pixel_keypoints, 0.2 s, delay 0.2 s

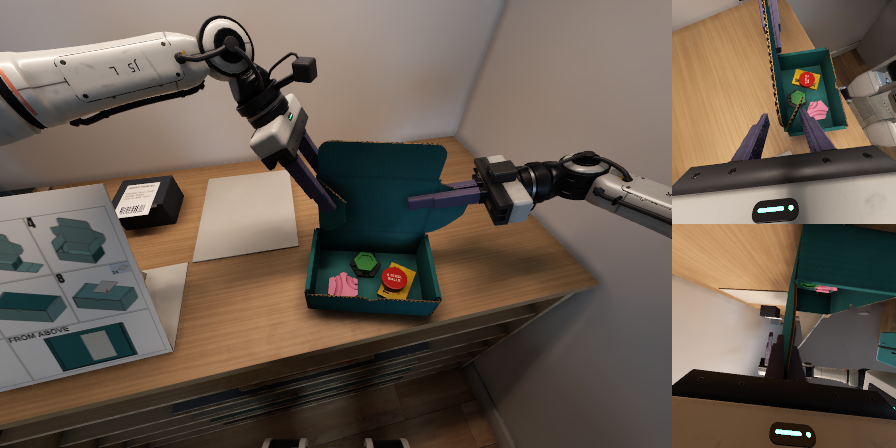R 145 -44 480, -96 13 23, -6 73 -68, 3. L -13 -57 482, 50 62 61, -7 73 -68, 56. Base. Head 0 49. Camera 497, 0 -66 -75

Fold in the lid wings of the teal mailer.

R646448498576459495576469503 L458375501494472506497435497 B500500500
